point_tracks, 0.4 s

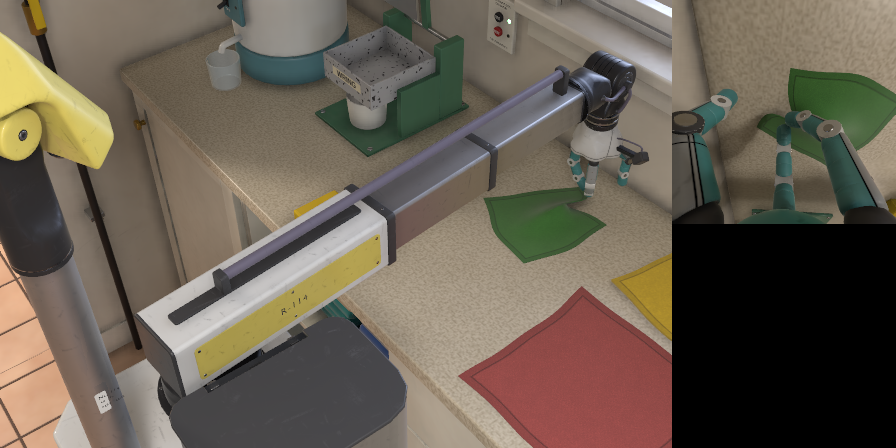R 479 -72 1745, 6 74 67, -97 20 -13, 41, tips 0 -65 147, 9 5 147, -9 5 147. Camera 2114, -6 -74 -67
0: (597.2, 134.1, 1.664)
1: (603.9, 182.0, 1.749)
2: (573.6, 188.2, 1.741)
3: (0.000, -0.065, 0.147)
4: (0.009, 0.005, 0.147)
5: (-0.009, 0.005, 0.147)

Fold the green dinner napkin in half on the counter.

0: (591.1, 134.2, 1.665)
1: (599.0, 183.7, 1.746)
2: (567.0, 186.5, 1.746)
5: (-0.009, 0.006, 0.147)
